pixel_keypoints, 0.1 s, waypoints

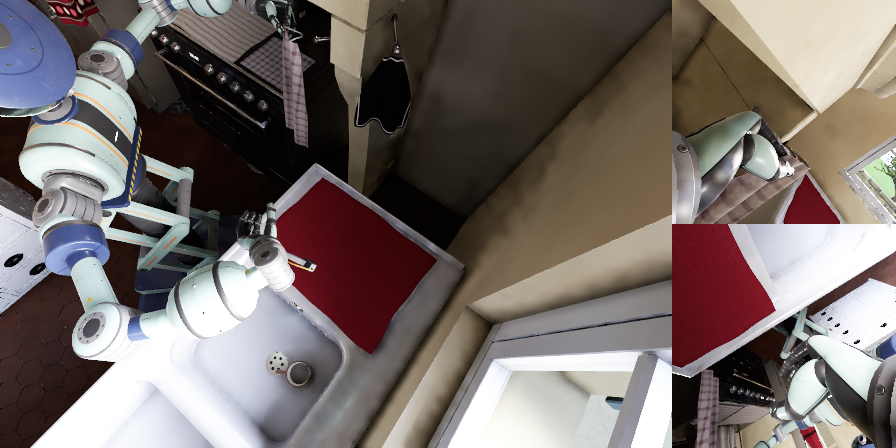R -175 -26 763, -2 -82 58, -67 44 60, 42, tips 15 19 125, 21 75 126, 4 76 125, -12 76 122. L -150 -572 941, 26 94 -23, -96 23 -16, 0, tips 15 -38 125, 21 -51 126, 1 -50 126, -12 -48 122. Camera 1842, 4 -41 -91

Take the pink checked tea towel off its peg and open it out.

R434513583445440544425452542t500500500i500500500m500499500r500500500 L445187492439234487447235485t505465484i498521490m503511494r500500500
